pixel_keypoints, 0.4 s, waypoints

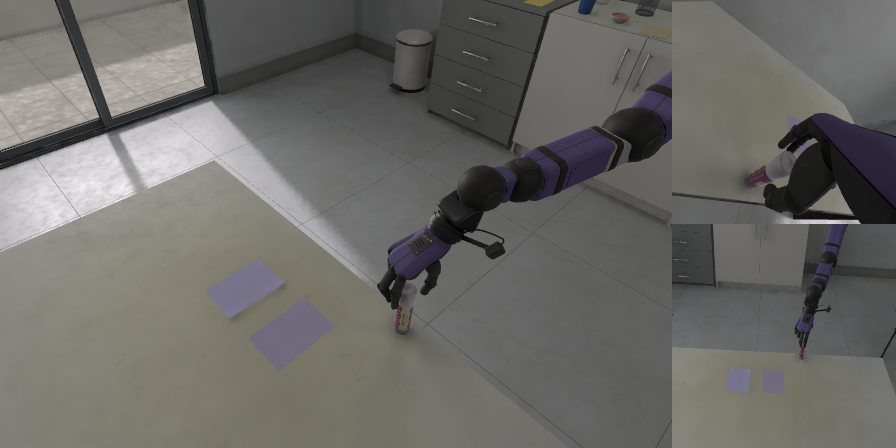R 134 130 842, -2 74 67, -93 24 -29, 52, tips 15 14 122, 24 80 123, 6 81 123, -8 30 70, -18 31 62. Base. Camera 771, 0 -74 -67

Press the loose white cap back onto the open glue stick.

R581529490590589492553607490t500499500i500502500m500501500r500501507l500501508 B500500500
